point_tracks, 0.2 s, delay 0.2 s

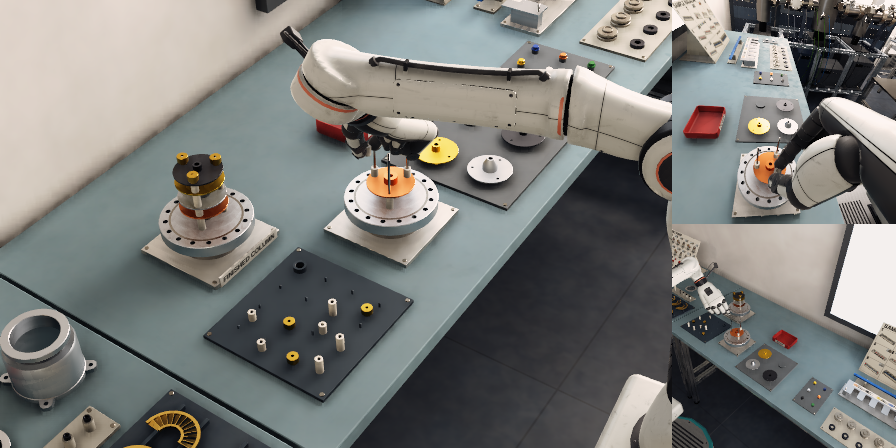R 51 -118 1479, -18 47 87, 84 -38 38, 0, tips 22 50 176, 23 77 178, 9 64 89, -14 61 80, -31 60 72. Base. Camera 1079, -5 -75 -66
0: (388.6, 96.1, 1.375)
1: (364.3, 145.4, 1.475)
2: (375.5, 140.6, 1.483)
3: (0.022, 0.050, 0.176)
4: (0.023, 0.077, 0.178)
5: (0.009, 0.064, 0.089)
6: (-0.014, 0.061, 0.080)
7: (-0.031, 0.060, 0.072)
base: (0.000, 0.000, 0.000)

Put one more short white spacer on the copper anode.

0: (405.7, 93.7, 1.398)
1: (382.3, 141.4, 1.500)
2: (393.6, 137.0, 1.507)
3: (0.023, 0.058, 0.174)
4: (0.024, 0.069, 0.175)
5: (0.009, 0.063, 0.090)
6: (-0.015, 0.061, 0.080)
7: (-0.031, 0.059, 0.072)
